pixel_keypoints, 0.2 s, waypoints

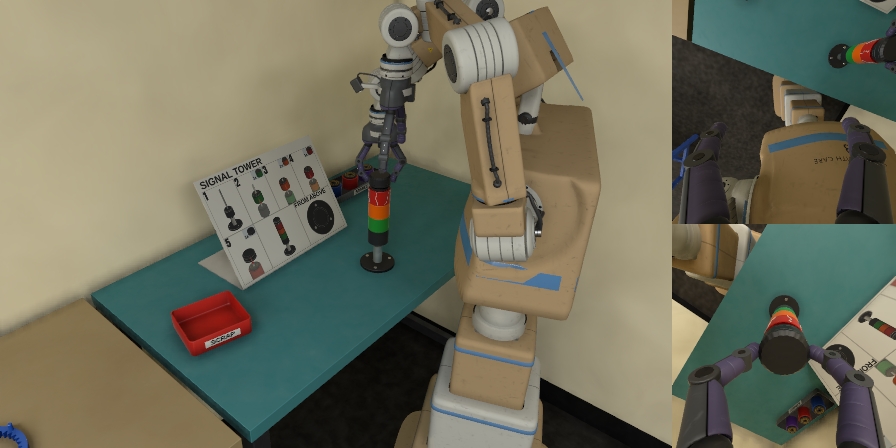R 111 -120 1387, 2 86 51, -100 -3 9, 49, tips 0 -33 146, 0 33 146. L 112 -144 1074, 1 86 51, 33 -48 81, 126, tips 0 74 146, 0 -74 147. Base. Camera 871, -1 -86 -51

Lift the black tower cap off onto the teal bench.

R543347497553415497531414498t500516496i500478494 L554304522557375515551412526t500488500i500512500 B500500500
